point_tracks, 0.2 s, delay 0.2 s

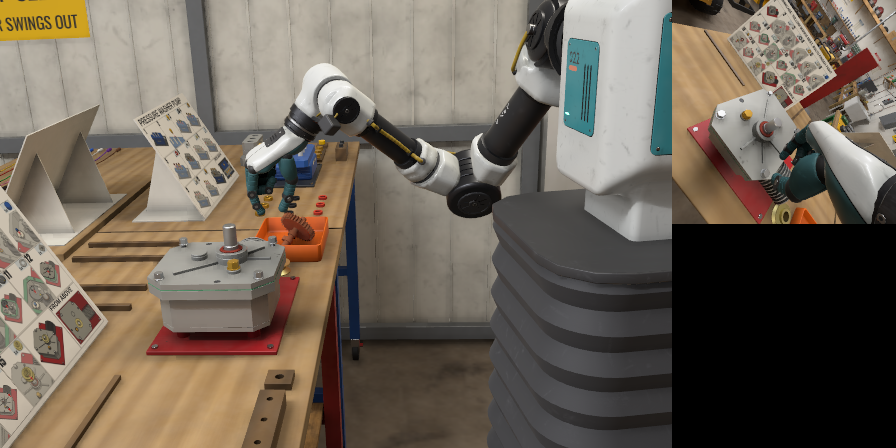R -111 -30 1223, 1 89 46, -97 11 -20, 11, tips 15 28 124, 15 66 126, 6 43 74, -10 40 66, -21 39 59. Base. Camera 1442, -4 -94 -32
0: (267.2, 139.8, 1.168)
1: (279.8, 204.5, 1.226)
2: (261.9, 206.4, 1.220)
3: (0.015, 0.028, 0.124)
4: (0.015, 0.066, 0.126)
5: (0.006, 0.043, 0.074)
6: (-0.010, 0.040, 0.066)
7: (-0.021, 0.039, 0.059)
base: (0.000, 0.000, 0.000)

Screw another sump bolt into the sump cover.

0: (267.1, 139.6, 1.166)
1: (279.9, 204.3, 1.224)
2: (261.8, 206.3, 1.218)
4: (0.015, 0.066, 0.125)
5: (0.006, 0.043, 0.075)
6: (-0.010, 0.040, 0.065)
base: (-0.002, -0.012, -0.002)
